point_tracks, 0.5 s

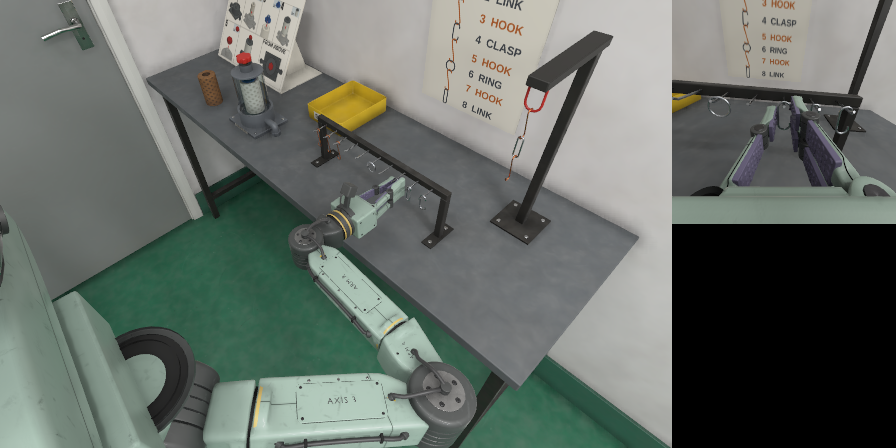R 127 -83 889, 75 -53 41, 66 48 -58, 16. Base. Camera 738, -5 -66 -75
0: (352.9, 213.5, 0.840)
1: (386.4, 182.0, 0.900)
2: (398.6, 189.1, 0.879)
base: (0.000, 0.000, 0.000)

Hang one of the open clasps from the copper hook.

0: (352.7, 211.9, 0.836)
1: (386.9, 180.7, 0.895)
2: (398.0, 187.1, 0.876)
